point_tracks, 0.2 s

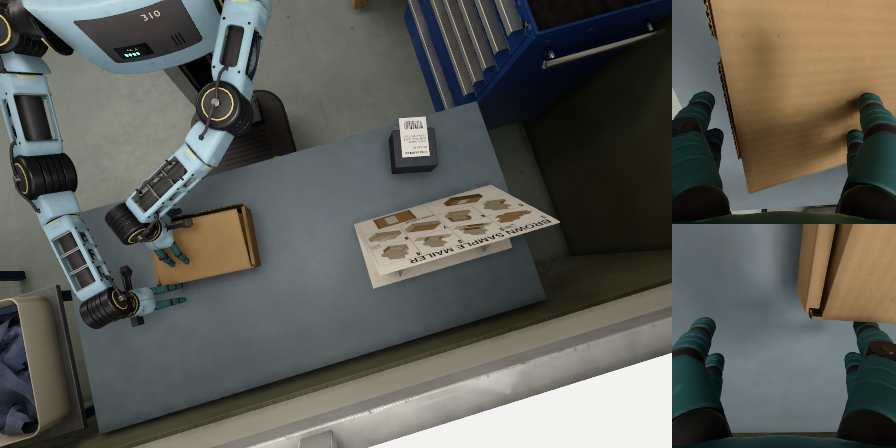R -478 202 1013, 0 13 99, 96 -28 3, 112, tips 18 -65 131, 19 66 131, -19 66 131, -19 -66 131. L -422 33 1002, 1 15 99, 21 97 -15, 112, tips 19 69 130, 19 -66 131, -19 -66 131, -19 69 131. Base. Camera 1110, 0 -13 -99
0: (129.9, 303.0, 0.894)
1: (129.7, 306.5, 1.011)
2: (178.4, 292.4, 1.016)
3: (0.018, -0.065, 0.131)
4: (0.019, 0.066, 0.131)
5: (-0.019, 0.066, 0.131)
6: (-0.019, -0.066, 0.131)
10: (151.7, 229.2, 0.884)
11: (177.4, 260.2, 0.992)
12: (170.0, 211.2, 1.012)
13: (0.019, 0.069, 0.130)
14: (0.019, -0.066, 0.131)
15: (-0.019, -0.066, 0.131)
16: (-0.019, 0.069, 0.131)
base: (0.000, 0.000, 0.000)

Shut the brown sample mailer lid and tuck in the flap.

0: (129.9, 303.0, 0.895)
1: (129.8, 306.6, 1.011)
2: (178.3, 292.4, 1.016)
3: (0.018, -0.065, 0.132)
4: (0.019, 0.067, 0.131)
10: (153.8, 228.5, 0.893)
11: (179.2, 258.4, 1.003)
12: (171.4, 209.8, 1.020)
13: (0.019, 0.071, 0.130)
14: (0.019, -0.066, 0.132)
15: (-0.019, -0.067, 0.131)
